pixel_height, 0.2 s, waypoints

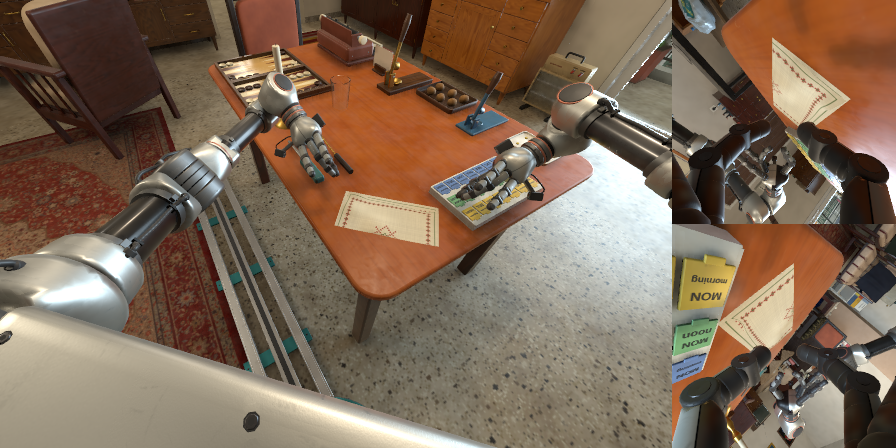R 303 443 439, -80 54 -25, -19 -62 -76, 22, tips 0 -21 145, 23 102 129, 0 19 146, -23 102 129. L -9 444 523, 58 55 -60, 19 63 76, 23, tips 0 21 145, 23 -102 129, 0 -20 147, -23 -103 129. Base. Head 14 52. Camera 535, 0 79 62, 100 0 0

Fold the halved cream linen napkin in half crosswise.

R466192097t500500500i500500500m500500500r500500500 L331168096500500500501t500500500i500500500m500500500r500500500 B500500500
